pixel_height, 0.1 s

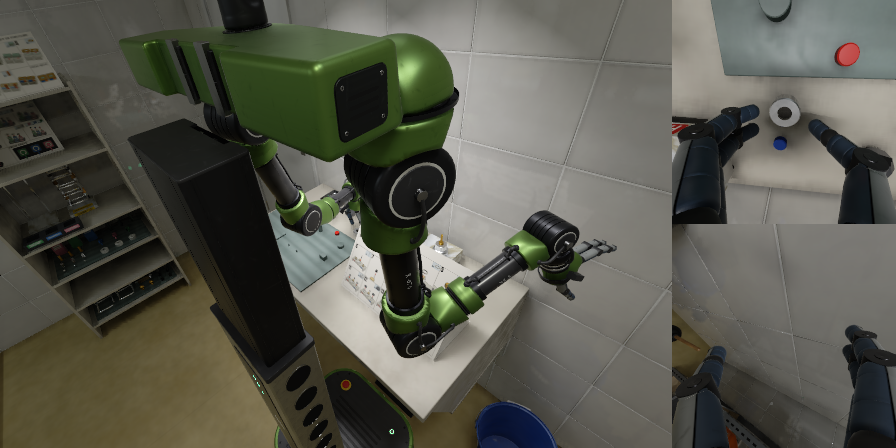R 537 644 544, 82 50 26, 43 -86 28, 126, tips 0 -75 146, 12 74 147, -12 74 147. L -13 886 1115, 5 100 -8, -60 10 80, 54, tips 0 36 145, 12 -35 146, -12 -35 147. Base. Camera 939, -7 61 79, 99 12 0

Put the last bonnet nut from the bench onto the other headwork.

R586271294t500500500i500500500m500500500 L356225047501499500501t500500500i500500500m500500500 B500500500
